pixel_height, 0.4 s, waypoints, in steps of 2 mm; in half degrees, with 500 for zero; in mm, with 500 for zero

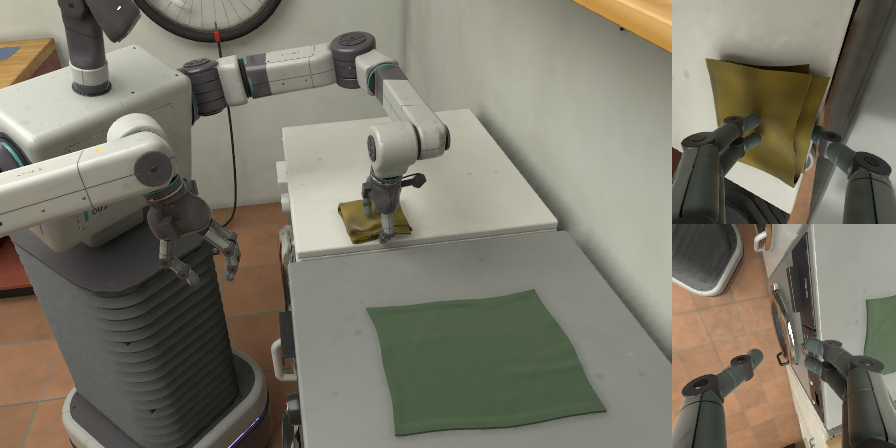R -229 576 720, 24 97 1, 97 -24 -1, 45, tips 0 -32 145, 12 31 147, -12 30 147. L 51 682 992, -9 93 36, 21 37 -91, 52, tips 0 36 145, 12 -33 147, -12 -33 147. Camera 1559, -3 57 82, 100 5 0

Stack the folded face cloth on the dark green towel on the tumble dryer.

R209271492500500500499t500500500i500500500m500500500 L375221435493500498489t500496500i500500500m500500500
